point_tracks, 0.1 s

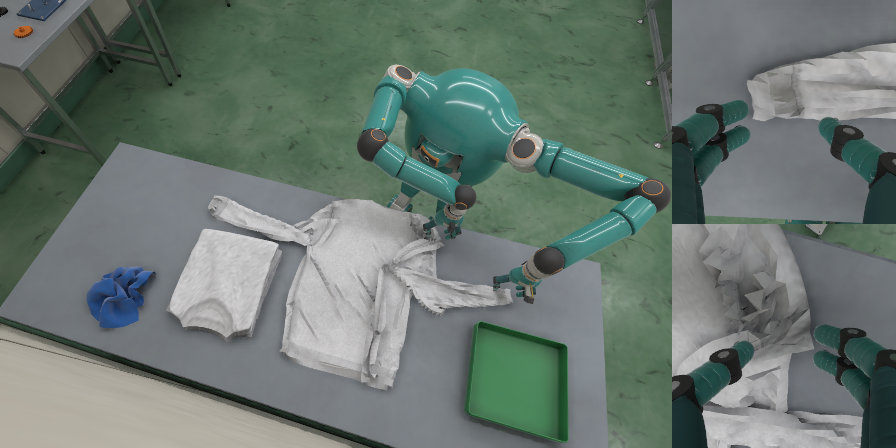R 350 33 1286, -6 47 88, 100 3 6, 47, tips 0 -33 145, 12 31 146, -12 31 146. L 551 206 1203, -5 46 88, -98 -19 4, 55, tips 0 36 145, 12 -35 146, -12 -35 147. Base. Camera 1218, 1 -47 -88
0: (449.1, 215.6, 1.180)
1: (427.8, 232.3, 1.284)
2: (447.0, 232.8, 1.288)
3: (0.000, -0.033, 0.145)
4: (0.012, 0.031, 0.146)
5: (-0.012, 0.031, 0.146)
10: (526.1, 274.7, 1.097)
11: (495.7, 285.2, 1.204)
12: (519.1, 289.9, 1.201)
13: (0.000, 0.036, 0.145)
14: (0.012, -0.035, 0.146)
15: (-0.012, -0.035, 0.147)
base: (0.000, 0.000, 0.000)

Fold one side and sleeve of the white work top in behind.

0: (451.0, 219.7, 1.195)
1: (430.0, 236.1, 1.299)
2: (448.9, 236.6, 1.302)
4: (0.012, 0.032, 0.146)
10: (526.8, 277.5, 1.110)
11: (496.6, 287.6, 1.218)
12: (519.9, 292.4, 1.215)
